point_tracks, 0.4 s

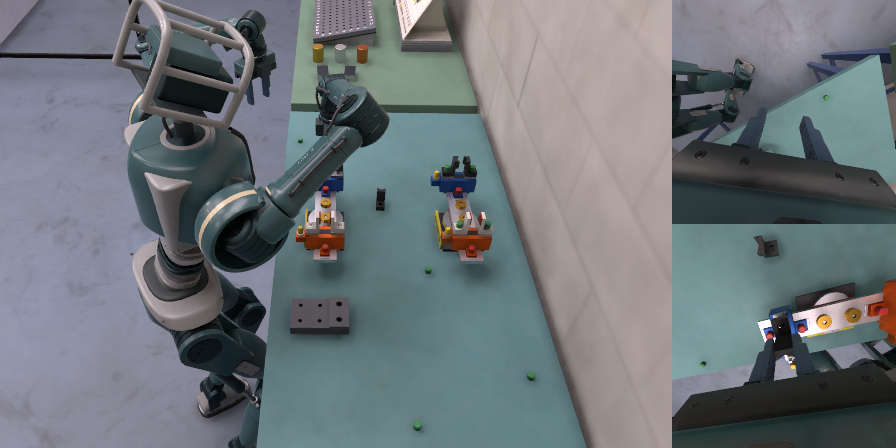R -8 -177 1506, -2 71 70, -1 70 -71, 23. L -219 -361 1607, -1 71 70, 68 -51 52, 47. Base. Camera 1110, 2 -71 -70
0: (332.6, 117.7, 1.421)
1: (332.1, 150.8, 1.521)
2: (331.9, 161.0, 1.490)
10: (253.5, 56.0, 1.523)
11: (266.3, 90.4, 1.625)
12: (248.5, 99.7, 1.590)
base: (0.000, 0.000, 0.000)

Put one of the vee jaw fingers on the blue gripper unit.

0: (332.3, 119.6, 1.425)
1: (331.8, 155.2, 1.517)
2: (331.8, 159.9, 1.503)
